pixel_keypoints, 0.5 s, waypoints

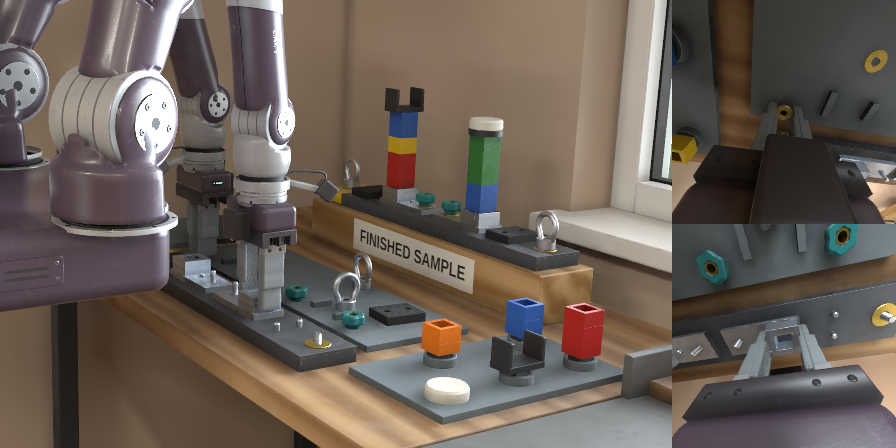R -97 90 1420, -3 98 22, 55 20 -81, 40. L -207 34 1738, -4 97 22, 55 21 -81, 22. Base. Camera 448, 4 -97 -22

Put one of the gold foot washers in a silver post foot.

R425466500414597497433612503 L368392496372510497363503494 B500500500
